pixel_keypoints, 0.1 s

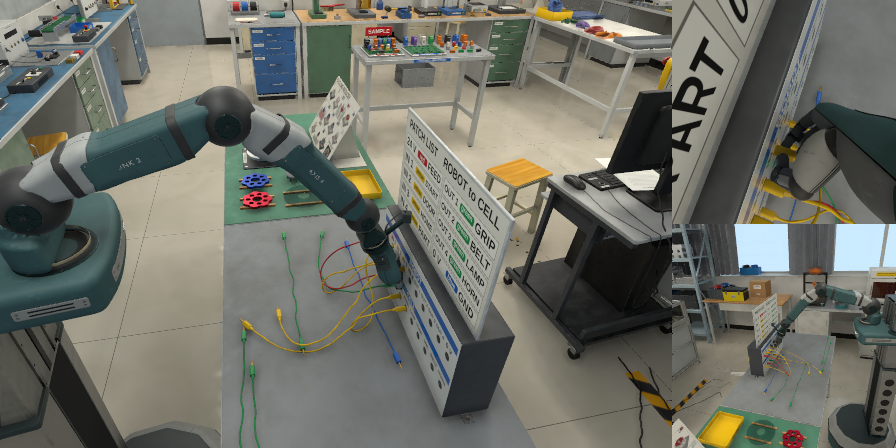R 161 114 1094, 39 11 92, 10 98 -16, 1, tips 16 36 106, 18 59 108, 6 45 62. Base. Camera 889, 1 -81 -58

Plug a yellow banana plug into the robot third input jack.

R549564500562561499563569500t499500500i500499500m500500500
